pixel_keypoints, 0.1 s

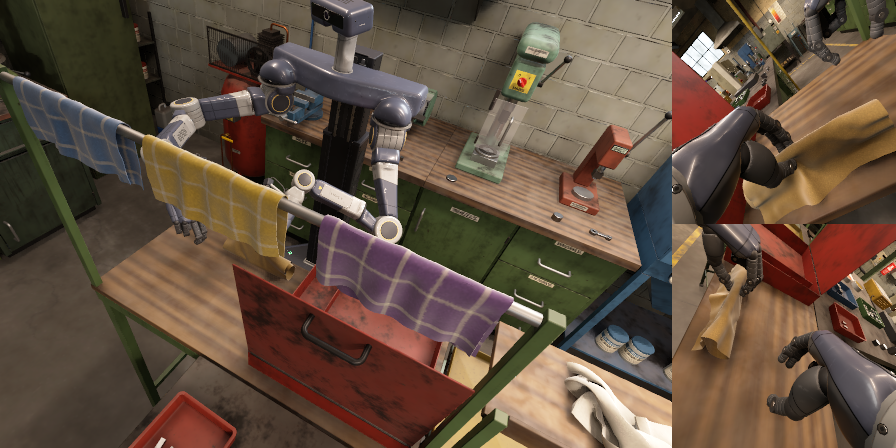R -412 25 1042, -15 74 66, 67 57 -48, 47, tips 15 16 124, 23 78 125, 7 78 125, -10 40 66, -21 39 60. L -220 75 1083, -30 88 37, 38 -24 89, 11, tips 15 -32 124, 24 -57 125, 8 -58 125, -10 -43 56, -22 -42 51. Base. Camera 873, 15 -73 -66

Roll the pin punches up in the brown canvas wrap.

R353463500352501502365523498t500500500i500500500m500500500r500500500l500500500 L435482490427533488424536497t503468487i497513495m497516492r500500500l500500500 B500500500
